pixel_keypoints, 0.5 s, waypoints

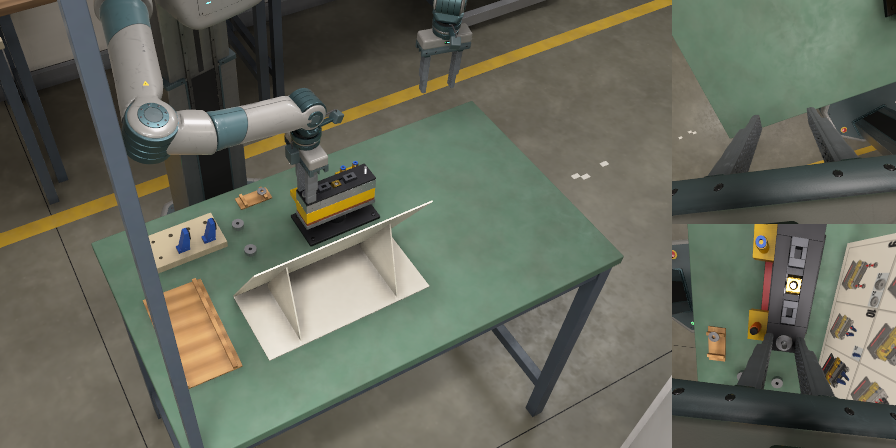R -69 -77 1843, -2 64 77, 47 68 -56, 33. L 263 -364 2030, -2 64 77, -96 21 -20, 68. Base. Camera 1506, 2 -64 -77

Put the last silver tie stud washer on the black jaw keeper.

R462376492458418494469443492 L605235500 B500500500
